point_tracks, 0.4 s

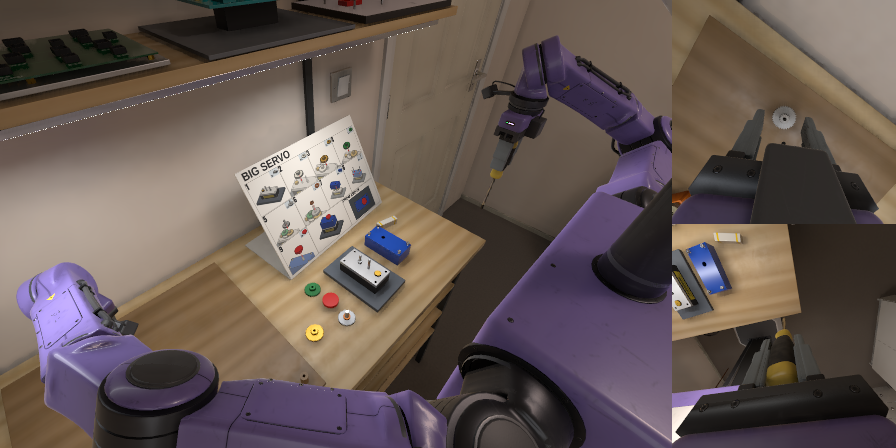R 384 -145 723, -1 73 68, 73 -46 50, 30. L -482 234 629, -29 62 73, 36 -64 68, 54. Base. Camera 1523, 1 -73 -68
0: (522.3, 109.6, 0.641)
1: (495.7, 164.2, 0.711)
2: (505.7, 156.6, 0.735)
10: (77.5, 315.2, 0.541)
11: (111.6, 323.2, 0.654)
12: (79.2, 356.1, 0.604)
base: (0.000, 0.000, 0.000)

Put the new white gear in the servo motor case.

0: (522.2, 109.5, 0.641)
1: (496.5, 163.5, 0.713)
2: (504.7, 157.2, 0.733)
10: (88.4, 323.7, 0.572)
11: (119.4, 330.4, 0.685)
12: (89.1, 362.2, 0.634)
